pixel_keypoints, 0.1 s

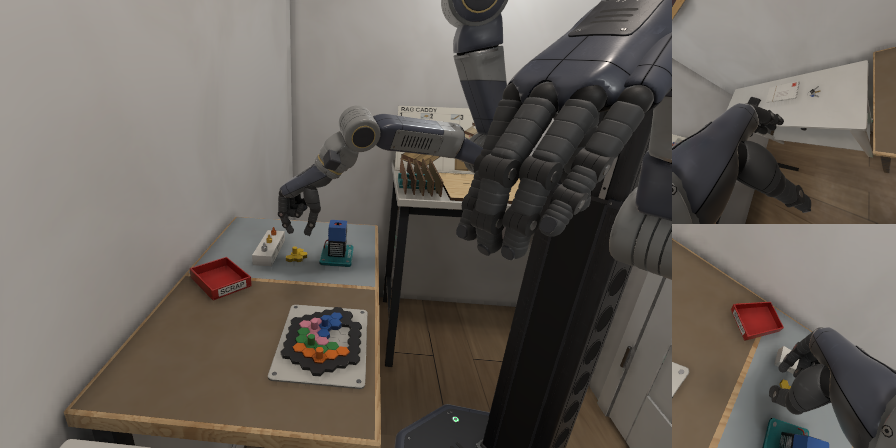R -77 9 809, -3 92 39, -98 -10 18, 11, tips 15 28 125, 15 65 126, 6 43 74, -10 40 66, -21 39 60. L 139 -10 275, -3 92 39, 85 -19 50, 96, tips 15 12 123, 21 -106 124, 4 -106 125, -13 -107 122, -28 -104 102. Base. Camera 443, 3 -92 -39

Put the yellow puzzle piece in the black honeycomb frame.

R460419518469504513454500521t500500500i500500500m500500500r500500499l499500500 B500500500
